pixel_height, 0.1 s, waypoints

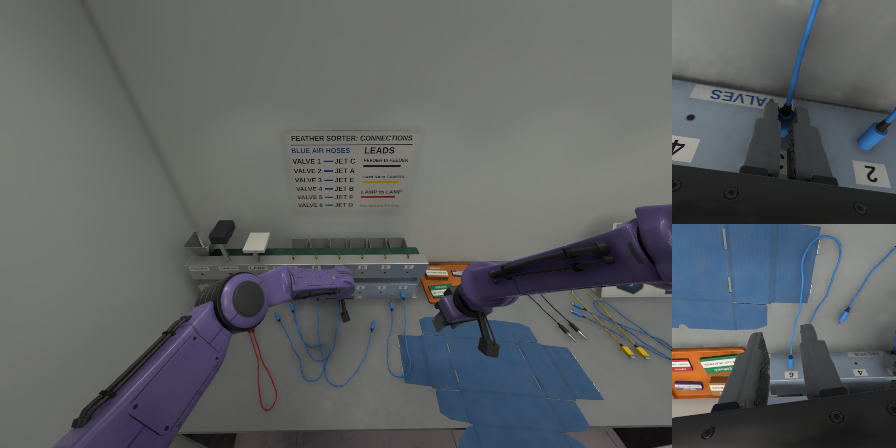R 275 544 290, -3 99 17, -98 0 -18, 30. L 12 729 494, 0 91 41, -100 0 0, 13. Base. Head 0 38. Camera 787, 0 62 79, 100 0 0

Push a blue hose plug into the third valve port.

R444322243500500501500 L338295055499500500517 B500500500 E496499
